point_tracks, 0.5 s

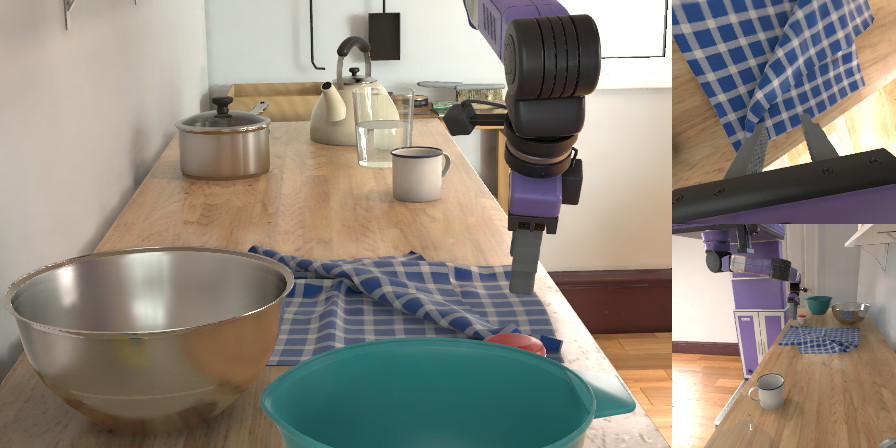R 197 43 1181, 1 74 67, 13 -67 73, 44. Camera 424, -2 -97 -25
0: (533.4, 176.2, 1.100)
1: (521.0, 284.9, 1.158)
2: (521.7, 242.7, 1.205)

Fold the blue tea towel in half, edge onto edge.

0: (480.1, 141.6, 1.243)
1: (460.8, 246.0, 1.282)
2: (487.6, 222.3, 1.327)
